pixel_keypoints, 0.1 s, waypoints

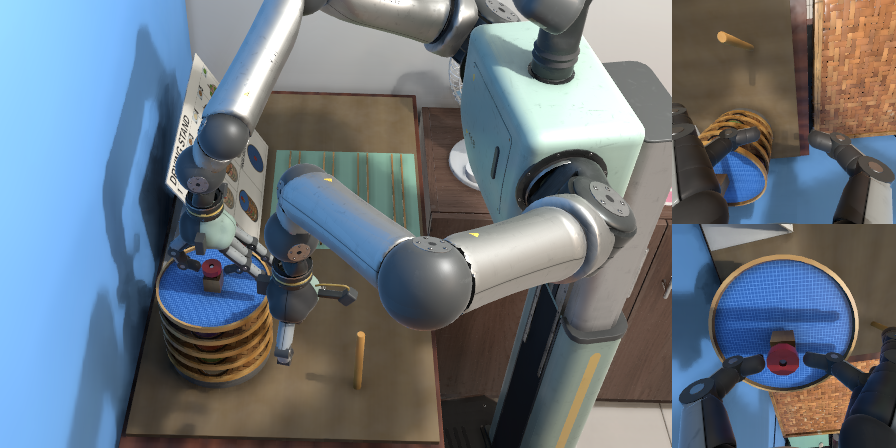R -212 81 1470, -3 71 71, 99 9 -6, 39, tips 0 -29 129, 23 102 129, 0 28 131, -23 102 130. L -68 179 1348, -3 71 71, -20 69 -70, 50, tips 0 35 131, 23 -103 129, 0 -33 132, -23 -103 129. Camera 1332, 2 -71 -71

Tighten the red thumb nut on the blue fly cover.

R371495500360579491392557510t500500500i500499501m500501500r500500499 L457594500451696499463640501t500500500i500500500m500500500r500500500
